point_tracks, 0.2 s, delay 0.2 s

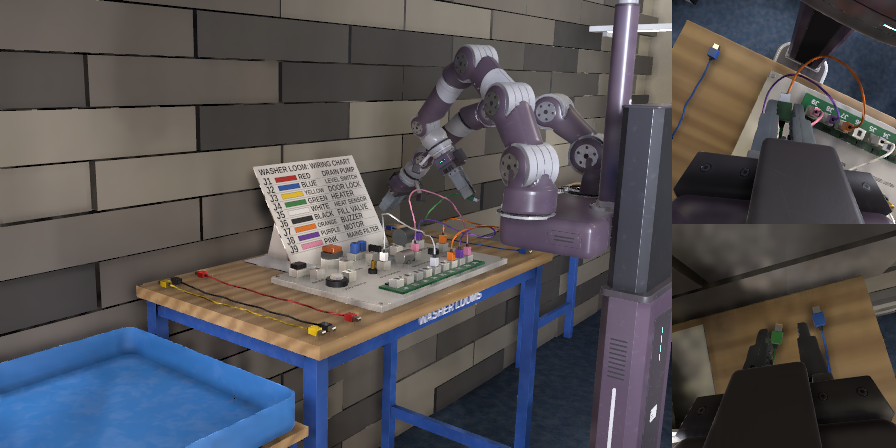R 168 -59 2312, -46 66 60, 71 -14 69, 32. L 362 -87 1948, 52 85 -8, -43 18 -88, 17. Base. Camera 479, 1 -98 -20
0: (405.8, 179.0, 2.241)
1: (381.5, 205.8, 2.294)
2: (392.0, 203.8, 2.330)
10: (444.0, 154.3, 1.957)
11: (465.5, 192.3, 1.931)
12: (469.1, 190.3, 1.964)
base: (0.000, 0.000, 0.000)

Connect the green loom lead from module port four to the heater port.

0: (400.5, 185.7, 2.230)
1: (375.9, 211.3, 2.288)
2: (387.0, 209.4, 2.323)
10: (443.0, 153.9, 1.955)
11: (464.9, 191.8, 1.937)
12: (466.8, 190.7, 1.955)
